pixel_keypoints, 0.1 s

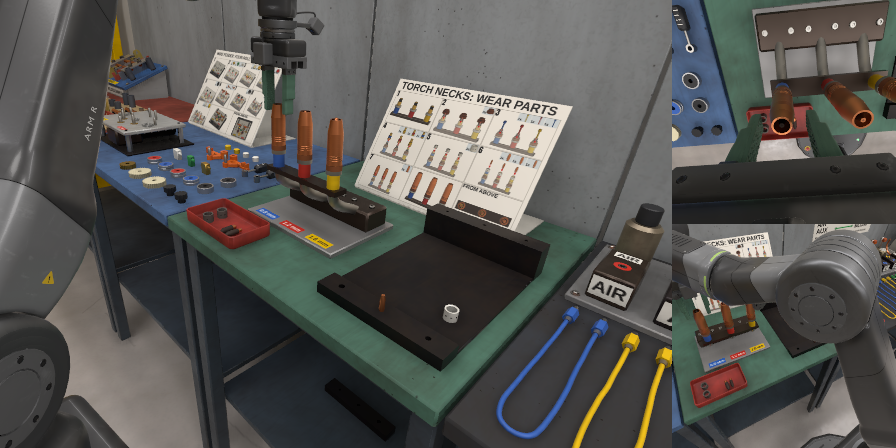R -113 -232 808, -5 90 44, 71 34 -61, 46. Base. Camera 390, 5 -89 -45

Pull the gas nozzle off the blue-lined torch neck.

R441248517432339516453349517 B500500500
